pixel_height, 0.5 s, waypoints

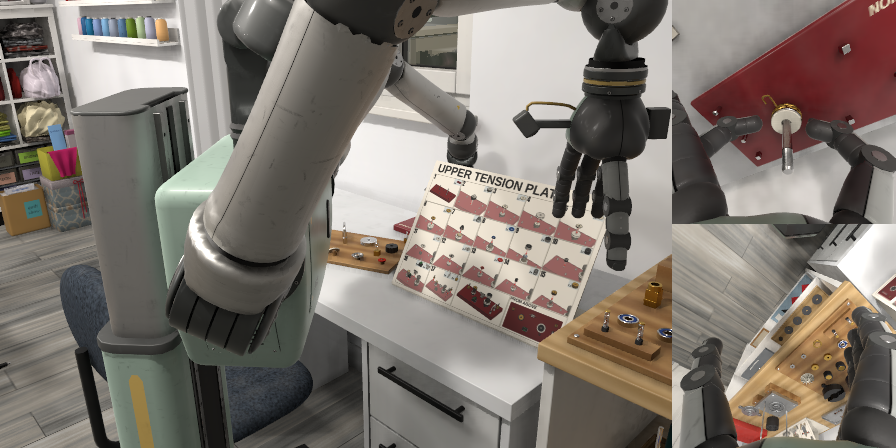R 280 253 629, 0 100 0, 11 0 99, 126, tips 0 -75 145, 23 74 147, 0 74 147, -23 74 147. L 303 593 1487, 0 100 0, -12 0 99, 40, tips 0 30 129, 23 -101 131, 0 -28 131, -23 -101 131. Base. Camera 629, -1 35 94, 100 4 0

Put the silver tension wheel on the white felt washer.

R595226376500500500500 L459224052500500500501t500500500i500497497m500500500r500498498
